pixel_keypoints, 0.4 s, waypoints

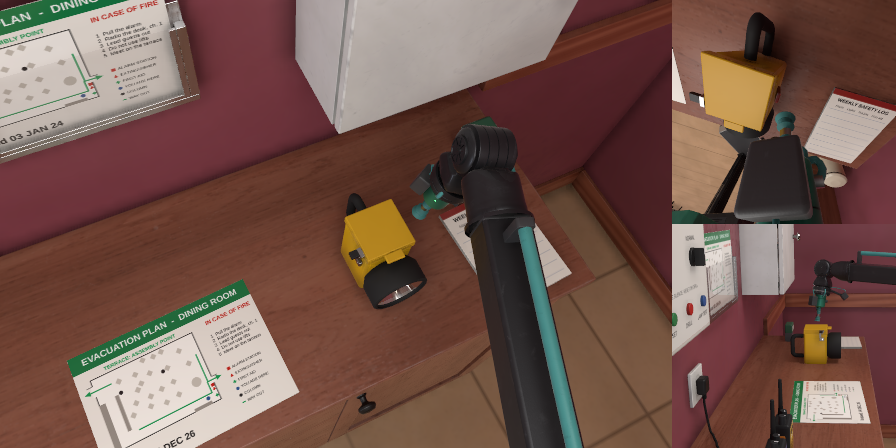R 129 -18 951, -31 38 87, 55 -68 49, 40. Camera 972, 7 -44 -90

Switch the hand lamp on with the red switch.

R618433509571503508590464508
